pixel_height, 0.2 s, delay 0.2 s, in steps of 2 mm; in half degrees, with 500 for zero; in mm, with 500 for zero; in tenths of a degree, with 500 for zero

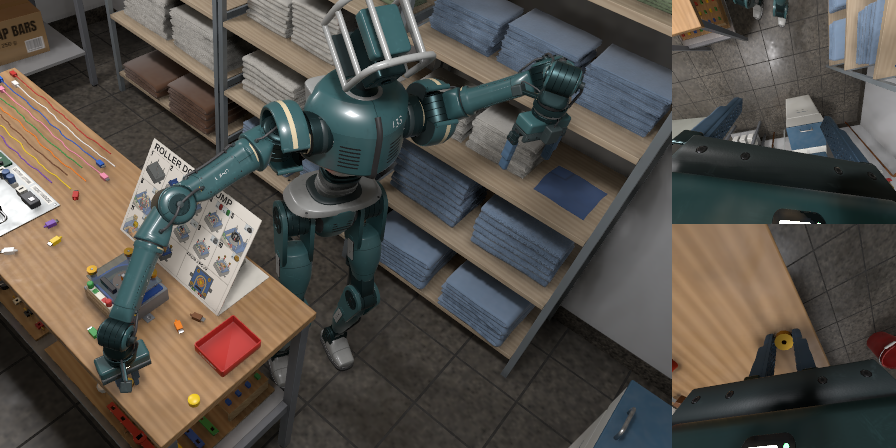R -328 1331 691, -1 100 0, -83 0 -56, 24. L 534 816 1029, 0 100 0, 92 0 40, 110. Base. Camera 2206, 9 72 69, 99 -12 0

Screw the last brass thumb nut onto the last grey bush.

R123361465500459500490 B500500500
